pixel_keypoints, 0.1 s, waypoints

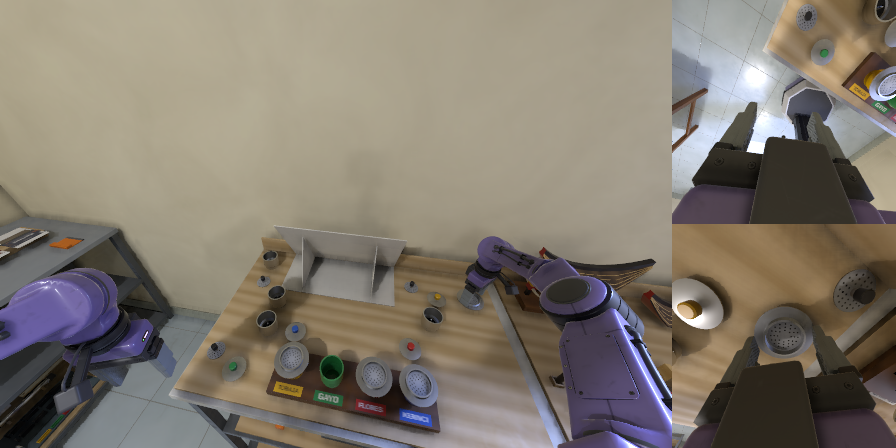R 476 251 811, 0 81 58, 85 -31 43, 78. L -355 272 430, 0 81 58, 98 -10 14, 74. Base. Camera 717, 0 -81 -58

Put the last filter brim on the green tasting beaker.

R646572505628614514638600497 L271668498 B500500500
